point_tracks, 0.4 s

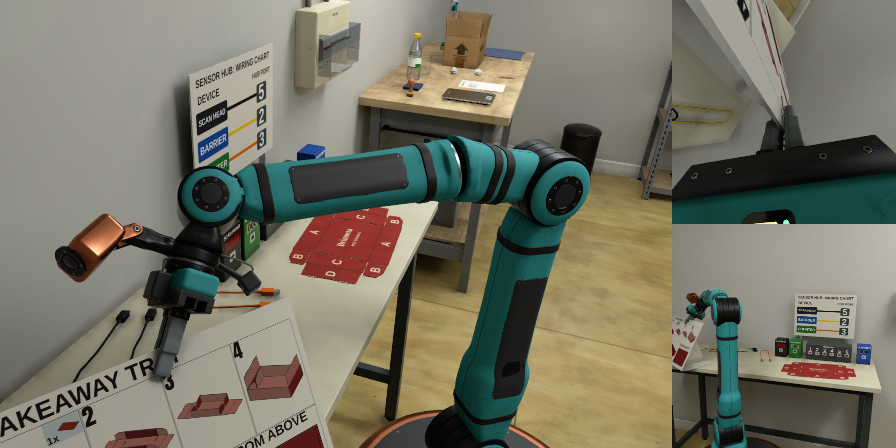R -220 179 774, -21 94 -28, 58 -12 -81, 4. Base. Camera 767, 5 -89 -45
0: (186.9, 274.1, 0.809)
1: (157.1, 364.7, 0.784)
2: (163.7, 366.1, 0.765)
base: (0.000, 0.000, 0.000)

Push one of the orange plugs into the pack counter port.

0: (185.8, 271.6, 0.808)
1: (152.0, 361.5, 0.796)
2: (166.8, 364.4, 0.752)
